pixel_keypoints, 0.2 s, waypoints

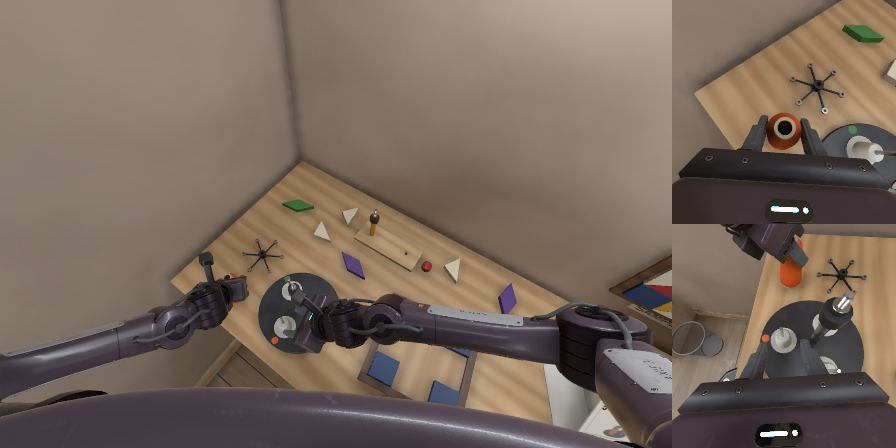R -97 230 732, -59 22 78, 39 -76 52, 47. L -273 150 812, -11 -6 99, 99 -13 10, 45. Base. Camera 830, 0 -57 -82

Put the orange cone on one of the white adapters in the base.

R486646500 L380598475404576478381581479 B500500500
